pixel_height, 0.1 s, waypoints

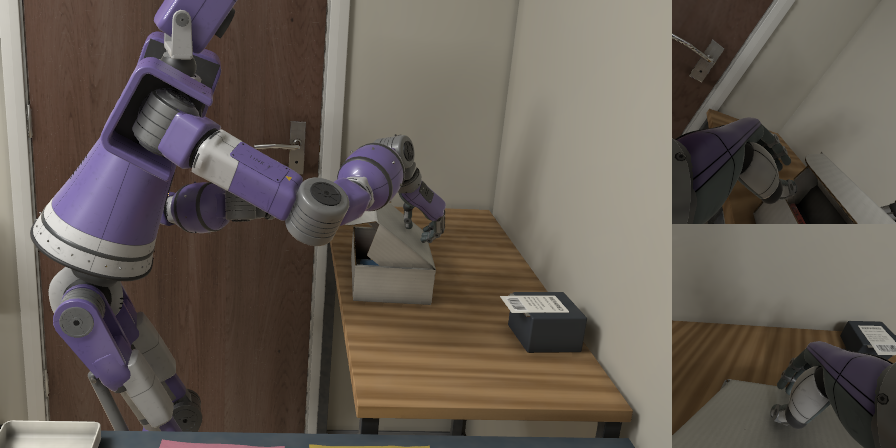R 217 618 1755, -14 86 48, 96 24 -16, 23, tips 15 28 124, 21 65 125, 4 66 125, -12 66 122. L 34 618 1855, 95 25 -17, -21 15 -96, 22, tips 15 -28 124, 21 -65 125, 4 -65 125, -12 -66 122. Base. Camera 748, 2 33 94, 100 -6 0

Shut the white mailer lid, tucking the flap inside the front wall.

R416228126500501499502t499497501m499500500r500500500 L326201150500500493501t501501500i500500500m500500500r500500500 B500500500
